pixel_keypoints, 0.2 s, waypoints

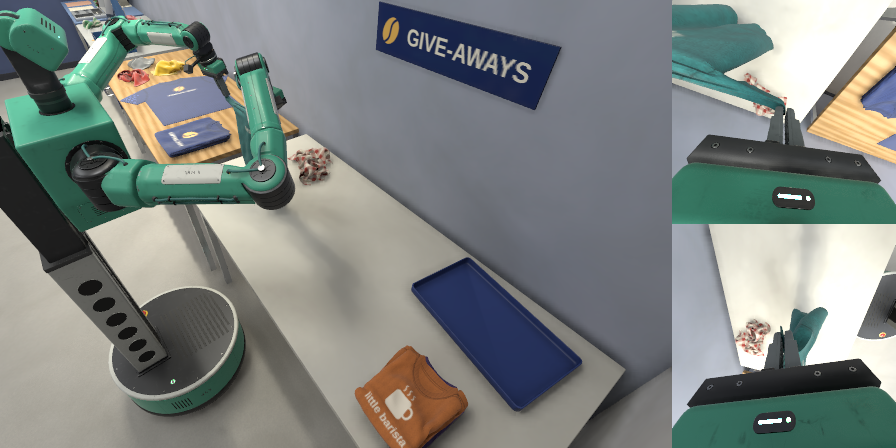R -187 -299 1085, 19 57 80, -63 69 -34, 4. L -423 -504 1302, 24 62 75, -73 -40 56, 4. Base. Camera 950, 0 -73 -69

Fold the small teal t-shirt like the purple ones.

R428312497445359494441363497 L373257504388302503389303509
